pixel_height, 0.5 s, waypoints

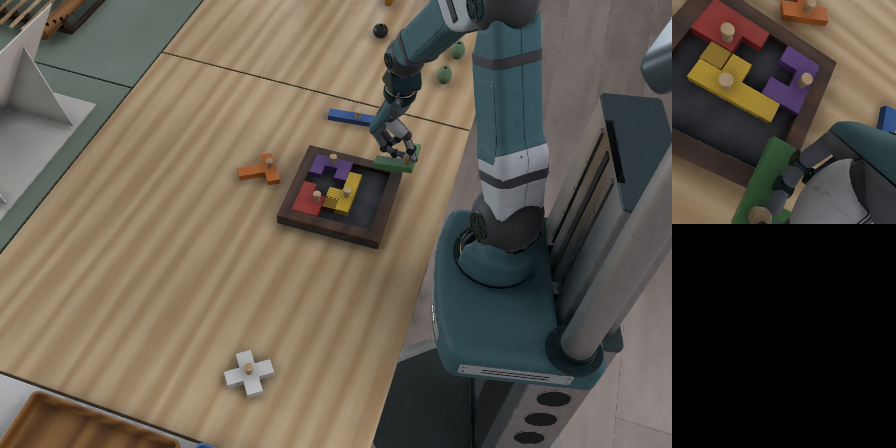R 185 1066 1057, 50 81 -31, -68 59 43, 9, tips 22 17 125, 20 40 113, 5 40 64. Base. Camera 1151, 3 78 63, 100 -4 0

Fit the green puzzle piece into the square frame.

R360186084500503501491t501511499i499494495m500500500
